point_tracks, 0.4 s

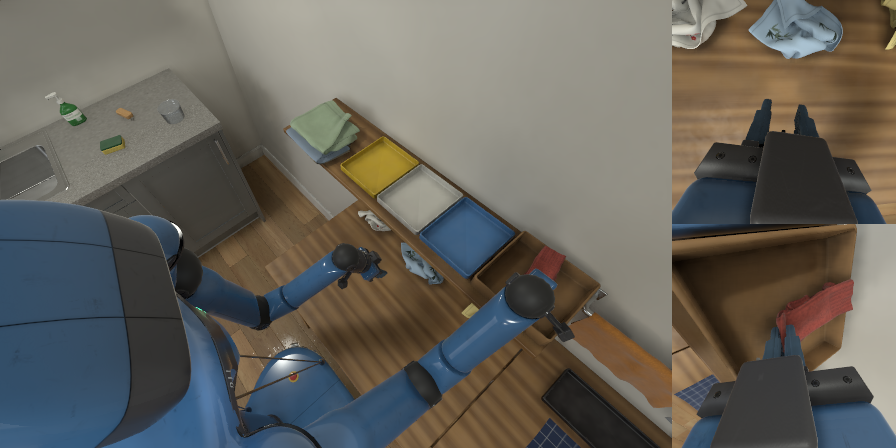R 452 156 772, 50 13 85, 60 -77 -23, 8. L 142 148 1096, 51 25 82, 45 73 -51, 35. Base. Camera 1138, -9 -54 -84
0: (528.7, 292.3, 0.669)
1: (524.5, 294.2, 0.775)
2: (533.4, 285.5, 0.768)
10: (361.6, 262.0, 0.998)
11: (382.2, 274.4, 1.082)
12: (373.6, 261.0, 1.111)
base: (0.000, 0.000, 0.000)

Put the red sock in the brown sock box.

0: (527.6, 293.8, 0.670)
1: (522.9, 295.8, 0.776)
2: (531.8, 287.1, 0.769)
10: (361.6, 262.0, 0.998)
11: (382.3, 274.4, 1.082)
12: (373.6, 261.0, 1.111)
